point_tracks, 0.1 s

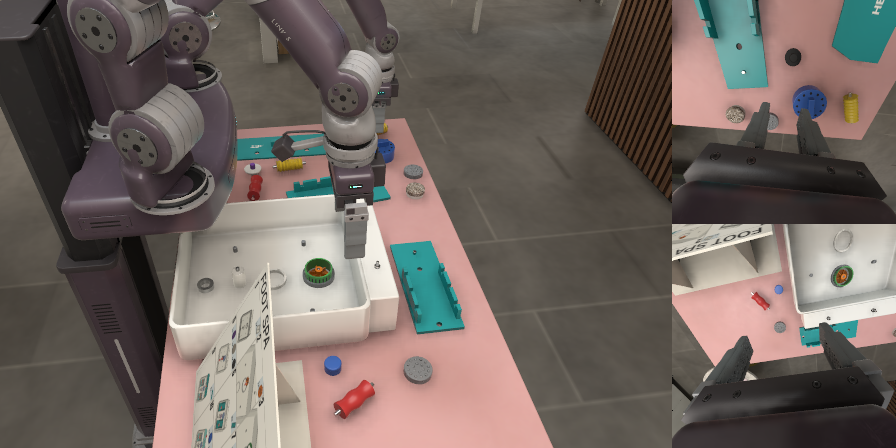R 19 2 794, 1 75 66, -13 -65 75, 94. L 103 -256 1378, 0 76 65, -5 -65 76, 40. Base. Camera 1637, 0 -75 -66
0: (349.1, 156.0, 0.715)
1: (354.2, 251.6, 0.751)
2: (342.8, 200.5, 0.837)
10: (378.3, 77.8, 1.300)
11: (374.5, 116.0, 1.401)
12: (377.0, 128.0, 1.356)
base: (0.000, 0.000, 0.000)

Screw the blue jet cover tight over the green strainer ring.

0: (349.1, 156.1, 0.715)
1: (354.2, 251.7, 0.751)
2: (342.8, 200.6, 0.837)
10: (381.9, 77.3, 1.328)
11: (376.9, 114.5, 1.430)
12: (381.4, 126.3, 1.385)
